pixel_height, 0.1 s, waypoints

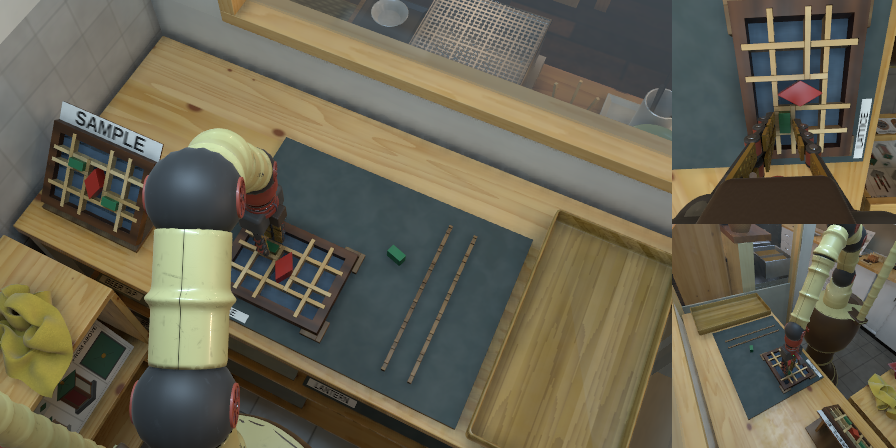R -160 1290 614, 0 100 0, -45 0 -89, 28. Camera 1352, -1 89 45, 100 2 0

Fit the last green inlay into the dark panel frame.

R271238075500500500504
